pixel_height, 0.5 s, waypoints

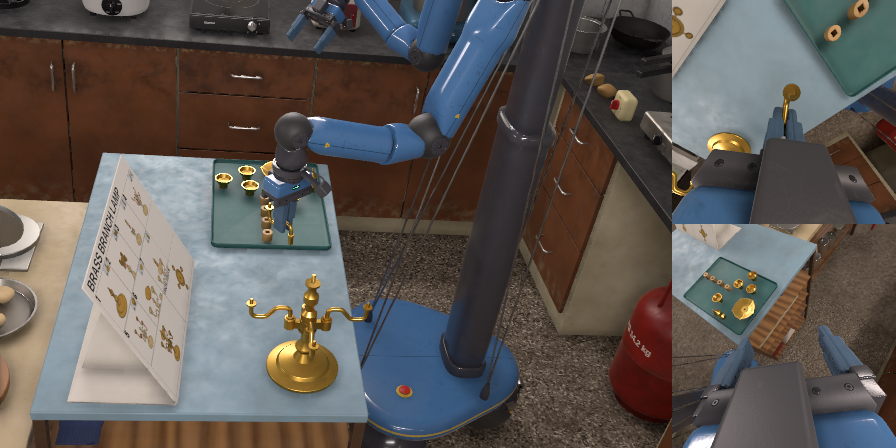R 15 862 2132, -50 67 -55, -74 0 67, 94. L 2 978 1410, -1 100 3, 73 -1 69, 7. Base. Camera 1126, 7 56 82, 99 -12 0

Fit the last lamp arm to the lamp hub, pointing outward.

R304040264 L302258181501559501498 B500500500
